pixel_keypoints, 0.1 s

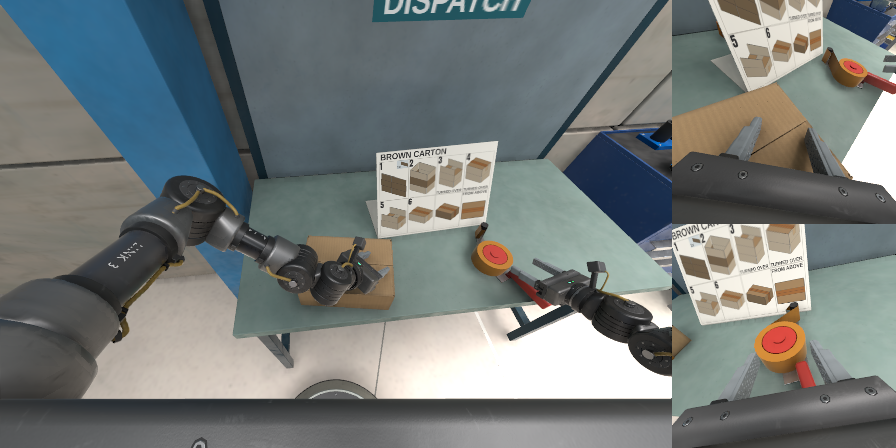R 552 123 714, -29 -39 87, 95 -25 20, 70. L 113 111 705, 60 -9 80, 69 57 -45, 60. Base. Head 0 52. Camera 1589, 0 -62 -78

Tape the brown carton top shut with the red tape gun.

R755628488691594485715577490 L516574511548573511528546510 B500500500
